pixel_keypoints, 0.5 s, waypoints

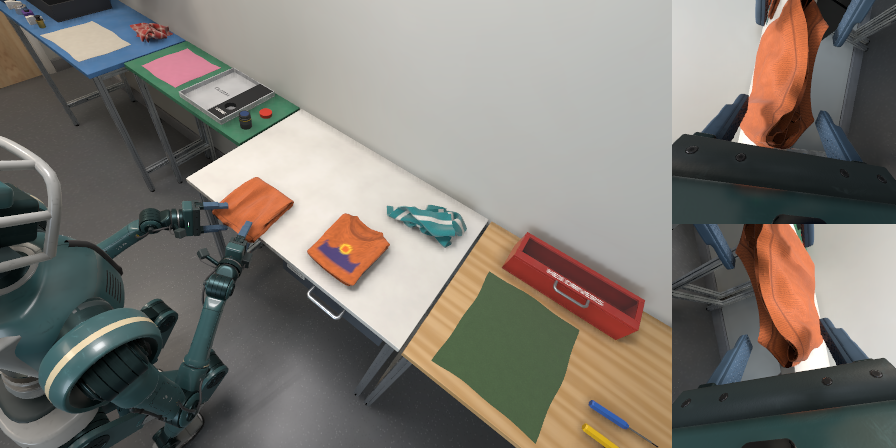R -280 37 1056, 14 -63 77, 25 -73 -64, 84. L -364 -23 1092, 90 -7 42, -24 73 64, 84. Base. Camera 1690, 9 -60 -80

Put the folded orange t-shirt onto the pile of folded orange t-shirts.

R396555497410523482411506515 L348490497387495482388478513 B501500500
